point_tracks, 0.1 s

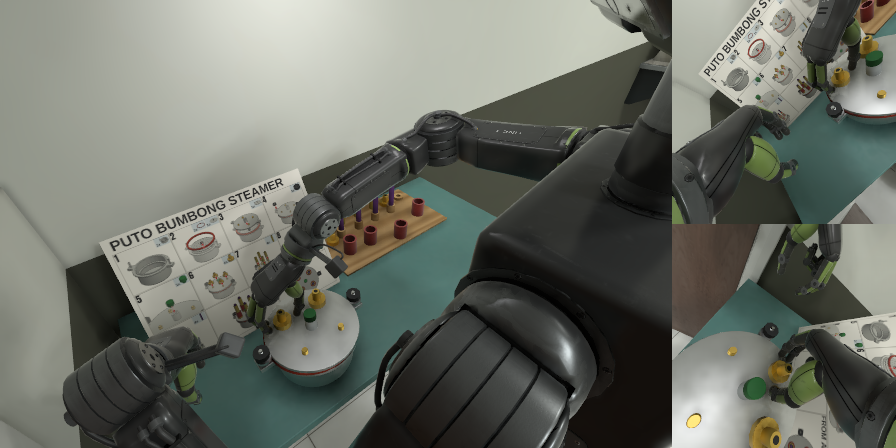R -106 183 660, 6 78 62, -87 34 -35, 47, tips 15 16 124, 24 78 125, 6 78 126, -10 41 65, -22 40 59. L -217 239 521, 5 78 62, 35 57 -75, 41, tips 15 -19 124, 23 -75 125, 6 -75 125, -10 -40 66, -22 -39 60. Base. Camera 1470, -6 -78 -62
0: (270.0, 274.8, 0.585)
1: (296.6, 309.4, 0.672)
2: (264.6, 324.7, 0.648)
3: (0.015, 0.016, 0.124)
4: (0.024, 0.078, 0.125)
5: (0.006, 0.078, 0.126)
6: (-0.010, 0.041, 0.065)
7: (-0.022, 0.040, 0.059)
10: (165.4, 333.2, 0.446)
11: (194.7, 397.2, 0.498)
12: (193.2, 361.4, 0.543)
13: (0.015, -0.019, 0.124)
14: (0.023, -0.075, 0.125)
15: (0.006, -0.075, 0.125)
16: (-0.010, -0.040, 0.066)
17: (-0.022, -0.039, 0.060)
base: (0.000, 0.000, 0.000)

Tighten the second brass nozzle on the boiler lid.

0: (269.8, 274.8, 0.586)
1: (294.2, 306.7, 0.678)
2: (266.4, 327.7, 0.643)
3: (0.015, 0.015, 0.124)
4: (0.024, 0.079, 0.125)
6: (-0.010, 0.040, 0.066)
7: (-0.021, 0.039, 0.059)
10: (165.5, 333.1, 0.447)
11: (194.7, 397.3, 0.498)
12: (193.1, 361.3, 0.544)
14: (0.023, -0.074, 0.125)
17: (-0.021, -0.039, 0.060)
